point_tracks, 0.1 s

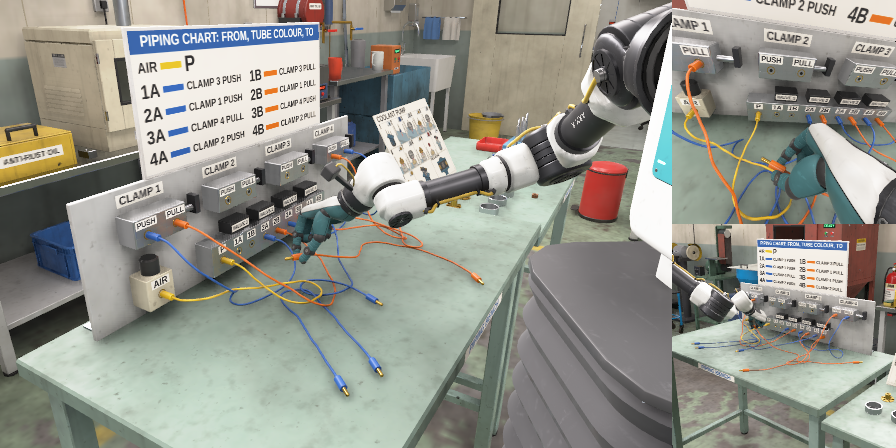R -67 60 1014, -38 92 6, -62 -30 73, 1, tips 18 36 124, 17 57 126, 7 45 63, -10 43 56, -22 42 51. Base. Camera 528, 1 -92 -38
0: (323.8, 196.9, 1.006)
1: (303.6, 255.5, 1.007)
2: (297.6, 251.8, 1.022)
3: (0.018, 0.036, 0.124)
4: (0.017, 0.057, 0.126)
5: (0.007, 0.045, 0.063)
6: (-0.010, 0.043, 0.056)
7: (-0.022, 0.042, 0.051)
base: (0.000, 0.000, 0.000)

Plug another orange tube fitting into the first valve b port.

0: (324.1, 197.1, 1.007)
1: (301.0, 254.2, 1.013)
2: (296.5, 250.4, 1.029)
3: (0.020, 0.049, 0.120)
4: (0.019, 0.045, 0.121)
